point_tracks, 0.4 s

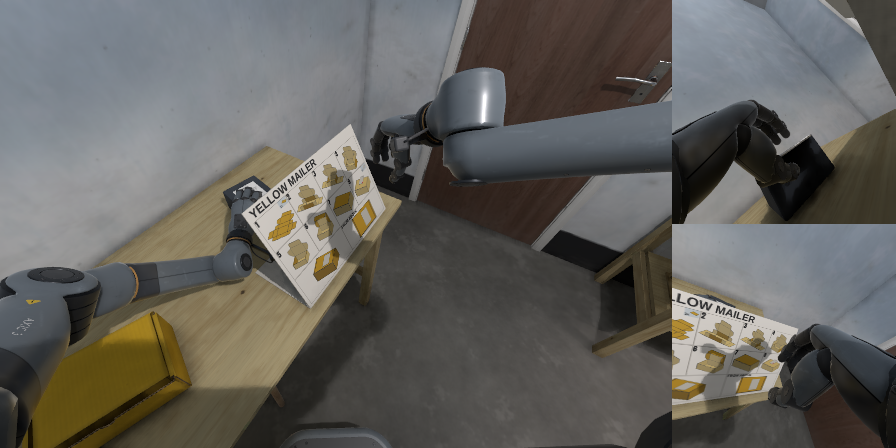R 103 -116 552, -5 56 83, -36 -78 50, 42, tips 17 18 123, 26 76 125, 6 76 124, -15 76 121. L -239 -56 835, -2 -29 96, 1 96 29, 41, tips 17 -18 123, 26 -76 125, 6 -76 124, -15 -76 121. Base. Head -2 49. Camera 669, 0 -66 -75
0: (401.8, 111.2, 0.452)
1: (393.8, 175.6, 0.536)
2: (379.7, 154.6, 0.567)
3: (0.017, 0.018, 0.123)
4: (0.026, 0.076, 0.125)
5: (0.006, 0.076, 0.124)
6: (-0.015, 0.076, 0.121)
10: (244.3, 214.8, 0.720)
11: (256.8, 214.3, 0.844)
12: (254.9, 194.5, 0.826)
13: (0.017, -0.018, 0.123)
14: (0.026, -0.076, 0.125)
15: (0.006, -0.076, 0.124)
16: (-0.015, -0.076, 0.121)
base: (0.000, 0.000, 0.000)
head: (-0.028, 0.851)

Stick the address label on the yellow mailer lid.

0: (401.8, 111.1, 0.452)
1: (393.8, 175.6, 0.536)
2: (379.6, 154.6, 0.567)
3: (0.017, 0.017, 0.124)
5: (0.006, 0.076, 0.125)
10: (244.2, 214.8, 0.719)
11: (256.6, 213.3, 0.842)
12: (254.9, 195.5, 0.826)
13: (0.017, -0.023, 0.123)
14: (0.026, -0.072, 0.124)
15: (0.006, -0.071, 0.124)
16: (-0.015, -0.071, 0.121)
head: (-0.026, 0.851)
